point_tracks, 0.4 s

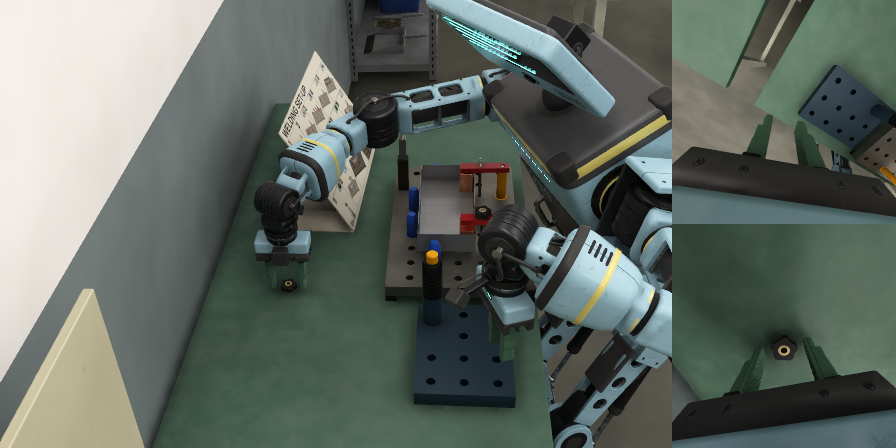R -102 123 1788, 7 81 58, 99 1 -13, 53. L 256 186 1294, 7 81 58, -23 -56 80, 31. Base. Camera 1165, -7 -81 -59
0: (281.0, 235.7, 1.718)
1: (270.3, 280.3, 1.793)
2: (304.0, 280.9, 1.783)
10: (504.1, 283.6, 1.224)
11: (493.9, 332.0, 1.315)
12: (506.9, 354.3, 1.273)
base: (0.000, 0.000, 0.000)

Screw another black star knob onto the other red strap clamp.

0: (281.4, 239.0, 1.723)
1: (270.7, 283.2, 1.798)
2: (304.2, 283.9, 1.788)
10: (504.2, 283.5, 1.224)
11: (494.0, 331.9, 1.315)
12: (507.0, 354.2, 1.273)
